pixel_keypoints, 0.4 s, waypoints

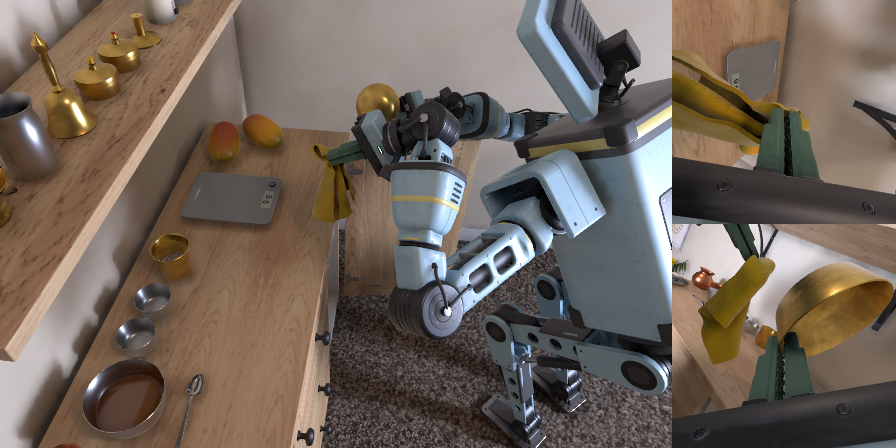R 113 -225 1210, -78 30 -54, -34 -94 -4, 4. L -1 -130 1025, -82 18 54, -48 -72 -50, 3. Camera 1687, 0 -71 -71

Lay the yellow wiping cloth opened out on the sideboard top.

R584336500550357500547346500 L524462392463475398468486397
